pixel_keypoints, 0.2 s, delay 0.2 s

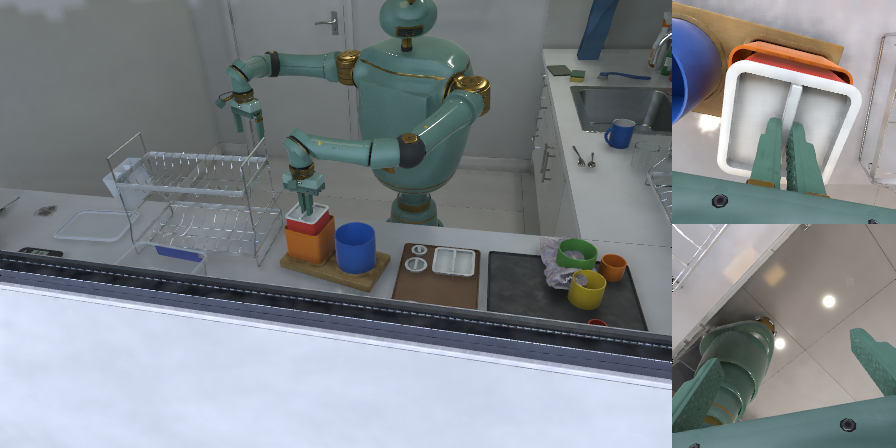R -294 -312 1760, 7 82 57, -71 -36 60, 110. L -84 -40 1489, 7 82 57, -89 -21 41, 7. Base. Camera 994, -7 -82 -57

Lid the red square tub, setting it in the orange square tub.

R408314500 L467436512469488510474490512 B500500500
